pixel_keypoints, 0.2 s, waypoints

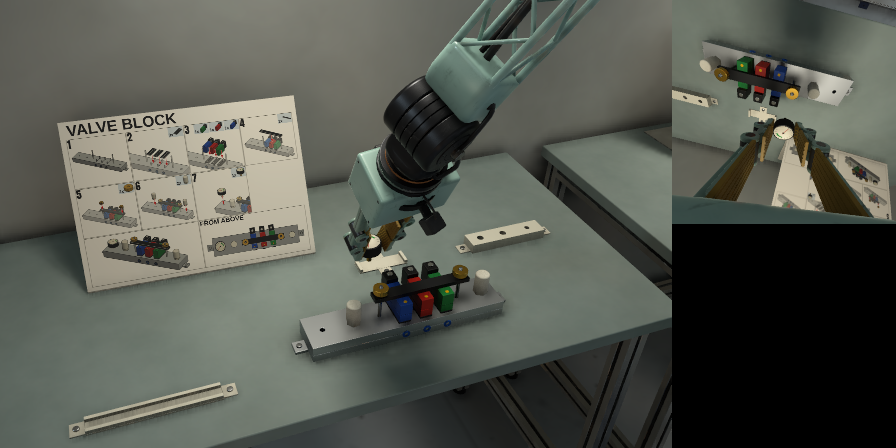R 58 28 1111, -16 43 89, -91 29 -30, 40. Camera 823, 1 -81 -58

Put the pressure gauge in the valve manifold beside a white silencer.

R525493465529538466498548472
